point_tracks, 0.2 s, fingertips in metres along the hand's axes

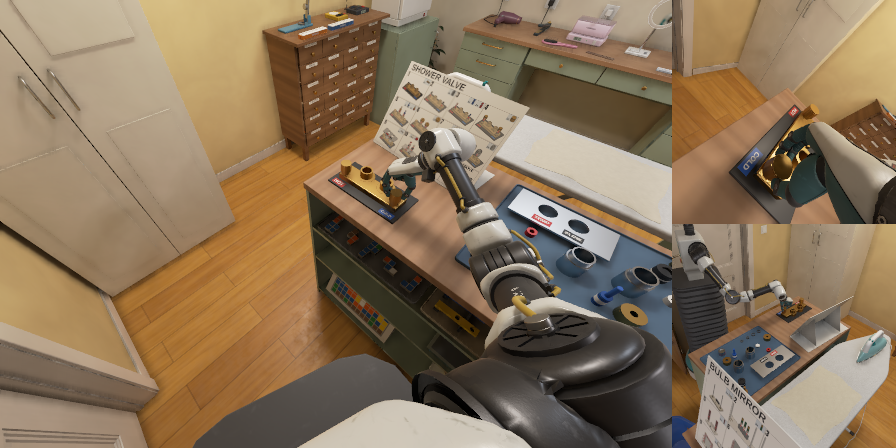R 180 -91 813, 0 64 77, -85 -41 34, 27, tips 13 25 124, 25 67 126, 6 67 125, -10 40 59, -21 40 53. Base. Head -25 50. Camera 642, 0 -63 -77
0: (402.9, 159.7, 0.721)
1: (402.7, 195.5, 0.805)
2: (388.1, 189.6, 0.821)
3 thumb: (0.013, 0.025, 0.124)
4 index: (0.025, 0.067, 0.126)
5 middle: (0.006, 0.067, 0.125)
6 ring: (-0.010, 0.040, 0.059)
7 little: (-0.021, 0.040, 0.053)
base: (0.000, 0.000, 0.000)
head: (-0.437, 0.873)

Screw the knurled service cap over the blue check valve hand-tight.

0: (403.0, 160.0, 0.720)
1: (398.9, 195.9, 0.804)
2: (391.8, 189.5, 0.822)
3 thumb: (0.019, 0.055, 0.113)
4 index: (0.022, 0.049, 0.120)
5 middle: (0.006, 0.054, 0.120)
6 ring: (-0.010, 0.042, 0.057)
7 little: (-0.021, 0.041, 0.051)
head: (-0.435, 0.873)
